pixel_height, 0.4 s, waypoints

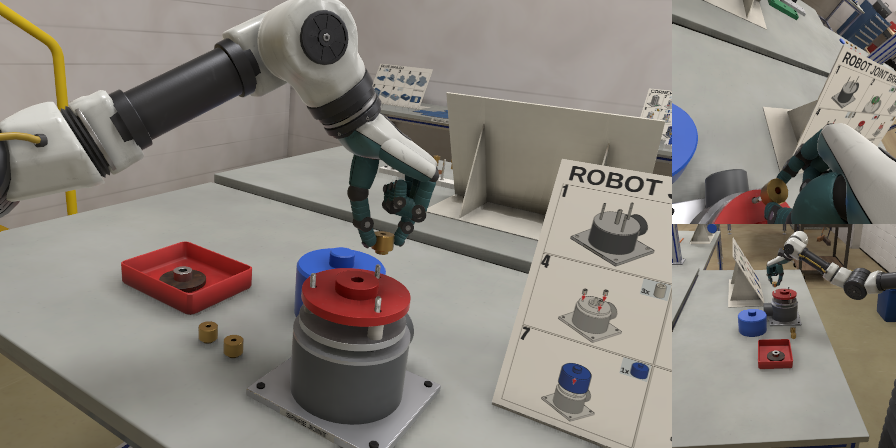R 69 203 554, 0 100 0, 95 0 32, 10, tips 15 29 124, 15 64 126, 6 44 66, -10 42 59, -21 41 53. Base. Camera 387, 3 33 94, 100 -8 0

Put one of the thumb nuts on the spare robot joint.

R382239177500500500490t500505499i501495499m500500504r500500503l500499503 B500500500
